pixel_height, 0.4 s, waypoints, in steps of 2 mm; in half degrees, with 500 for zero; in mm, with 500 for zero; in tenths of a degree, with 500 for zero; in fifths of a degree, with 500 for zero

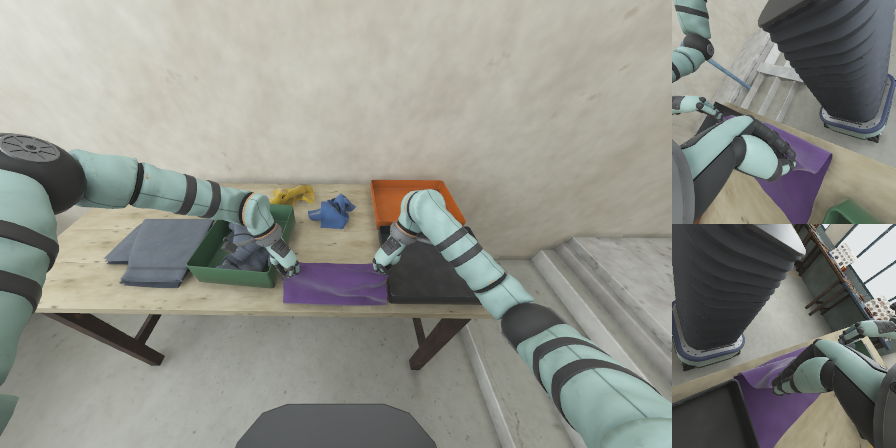R 133 508 336, 13 99 6, -89 15 -43, 0, tips 8 36 105, 15 40 104, 4 37 105. L -137 510 333, -17 98 8, -89 -19 42, 0, tips 12 -36 103, 17 -45 105, 3 -45 104. Base. Head 0 40. Camera 1429, 0 70 71, 100 0 0

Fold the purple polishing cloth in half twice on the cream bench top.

R382265450505500492500t505515496i501490497m500497498 L287268448504499506500t501493497i500506498m501502499 B500500500
